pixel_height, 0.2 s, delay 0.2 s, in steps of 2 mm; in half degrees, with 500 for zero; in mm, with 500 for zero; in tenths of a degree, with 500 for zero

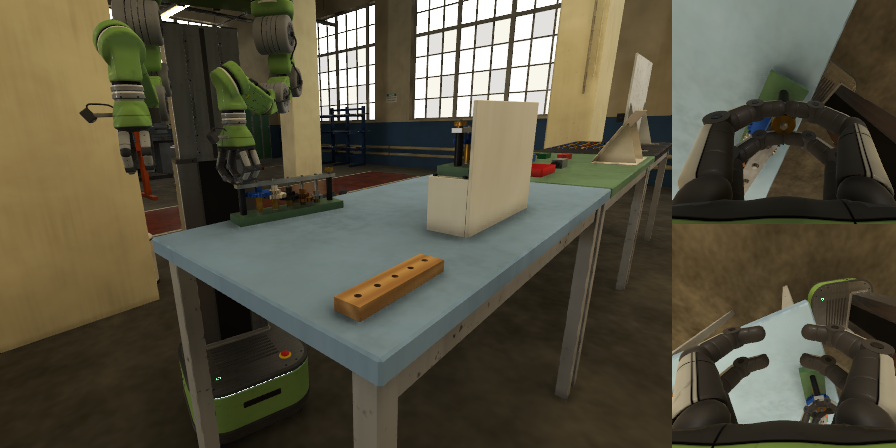R -421 97 794, 0 100 1, -40 0 92, 35, tips 18 -26 130, 18 25 131, -18 25 131, -18 -25 131. L -256 152 959, 0 100 0, -87 0 48, 0, tips 19 7 131, 18 -6 131, -18 -4 130, -18 5 130. Base. Camera 1118, -1 27 96, 100 3 0

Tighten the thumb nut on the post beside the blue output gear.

R141172511500500500501t500500500i500500500m500500500r500500500 L239183483500500500518t500510500i500489500m500485500r500512500 B500500500
